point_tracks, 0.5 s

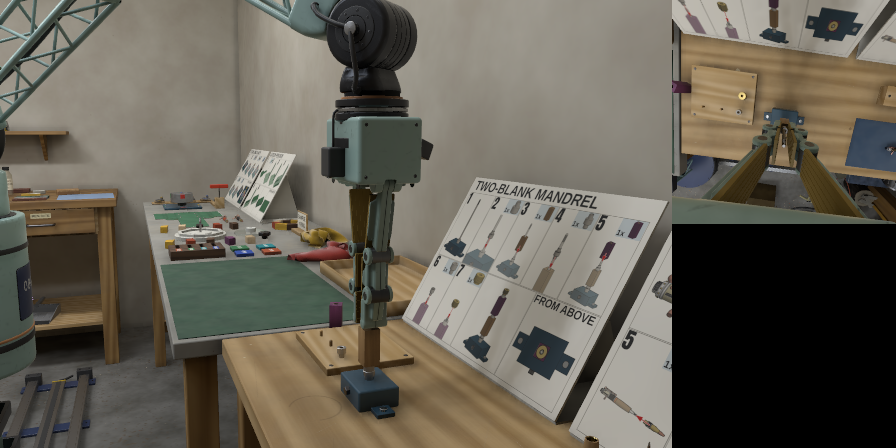R 44 107 754, 0 99 15, 33 15 -93, 13. Camera 346, 0 -99 -15
0: (369.8, 213.8, 0.735)
1: (364.1, 302.6, 0.769)
2: (373.9, 309.6, 0.739)

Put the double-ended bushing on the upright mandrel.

0: (369.8, 216.6, 0.736)
1: (365.5, 306.1, 0.765)
2: (372.5, 311.3, 0.743)
